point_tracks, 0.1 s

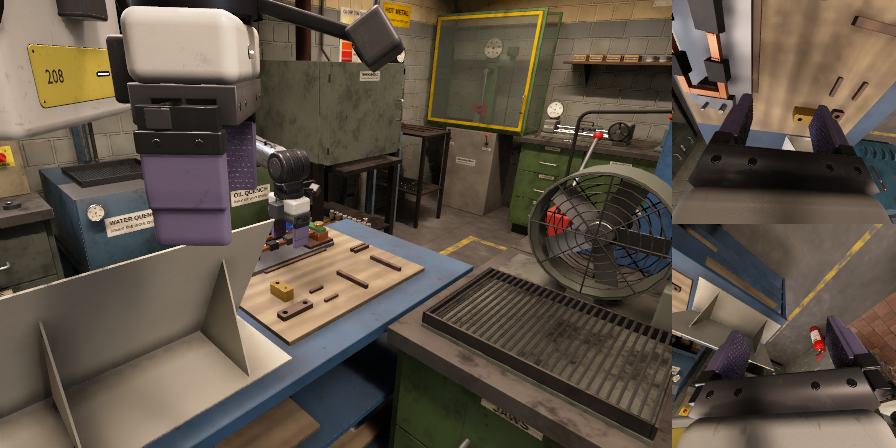R -79 -20 267, -3 93 36, 5 37 -93, 94. L -113 29 981, -3 93 37, 71 28 -65, 70. Base. Camera 510, 3 -93 -37
0: (196.6, -16.8, 0.223)
1: (231.2, 171.2, 0.320)
2: (190.0, 224.8, 0.214)
10: (287.9, 187.4, 0.937)
11: (300.6, 241.0, 0.952)
12: (276.9, 229.7, 1.010)
base: (0.000, 0.000, 0.000)

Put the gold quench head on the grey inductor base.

0: (196.7, -17.4, 0.223)
1: (231.4, 170.8, 0.320)
2: (190.3, 224.3, 0.214)
10: (284.3, 195.1, 0.899)
11: (297.7, 250.8, 0.914)
12: (273.0, 238.5, 0.972)
